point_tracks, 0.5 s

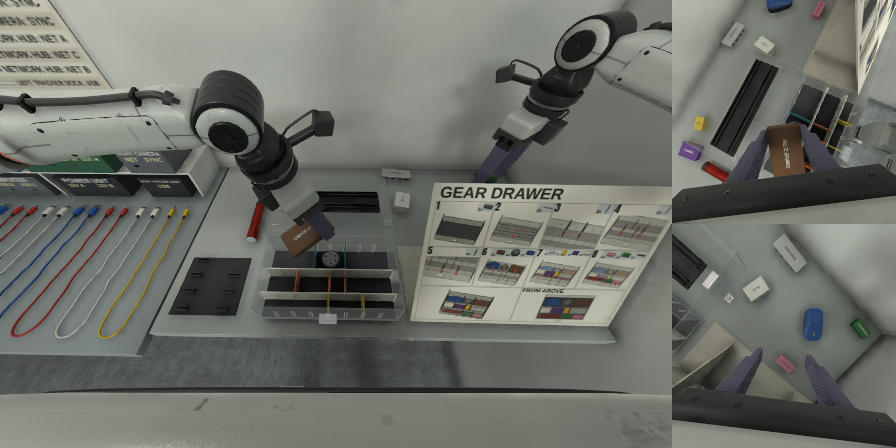R 357 -108 525, 0 56 83, 84 -45 30, 78. L -35 -5 453, 28 41 87, 54 68 -49, 58. Base. Head 0 52. Camera 516, 0 -62 -79
0: (522.7, 131.0, 0.426)
1: (473.6, 185.5, 0.510)
2: (500.0, 169.2, 0.540)
10: (291.4, 188.3, 0.349)
11: (328.1, 234.3, 0.433)
12: (308.6, 208.1, 0.472)
base: (0.000, 0.000, 0.000)
head: (0.001, 0.907)

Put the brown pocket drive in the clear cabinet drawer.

0: (522.7, 131.1, 0.426)
1: (473.6, 185.5, 0.510)
2: (500.1, 169.2, 0.540)
10: (324.5, 203.1, 0.346)
11: (357.8, 239.7, 0.434)
12: (345.3, 212.5, 0.464)
head: (0.003, 0.906)
